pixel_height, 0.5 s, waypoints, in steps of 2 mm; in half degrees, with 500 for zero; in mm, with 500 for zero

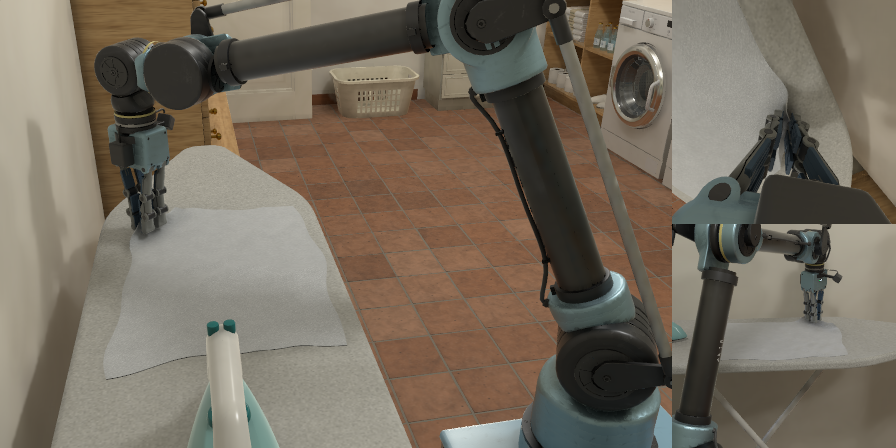R -314 496 1052, 0 100 0, -84 0 54, 11. Camera 1409, 0 44 90, 100 0 0

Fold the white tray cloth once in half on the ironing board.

R165215462528487551495
